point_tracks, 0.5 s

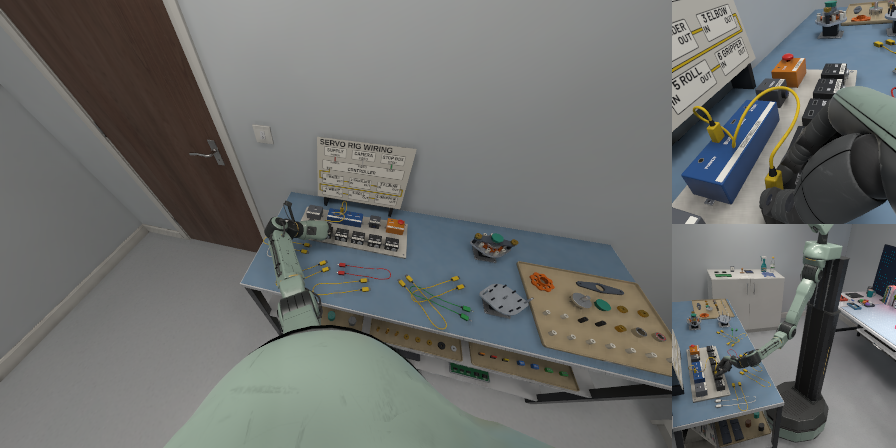R -59 7 1023, 15 -4 99, 98 14 -14, 1, tips 24 44 148, 21 74 151, 8 54 76, -14 52 67. Base. Head -8 50. Camera 854, 0 -65 -76
0: (315.9, 225.8, 0.904)
1: (319.8, 224.3, 1.024)
2: (324.3, 224.9, 1.021)
3: (0.024, 0.044, 0.148)
4: (0.021, 0.074, 0.151)
5: (0.008, 0.054, 0.076)
6: (-0.014, 0.052, 0.067)
base: (0.000, 0.000, 0.000)
head: (-0.133, 0.869)

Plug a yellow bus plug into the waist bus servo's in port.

0: (312.7, 226.1, 0.911)
1: (318.9, 225.0, 1.030)
2: (323.1, 225.3, 1.026)
3: (0.025, 0.061, 0.142)
4: (0.024, 0.055, 0.145)
6: (-0.014, 0.051, 0.067)
head: (-0.131, 0.869)
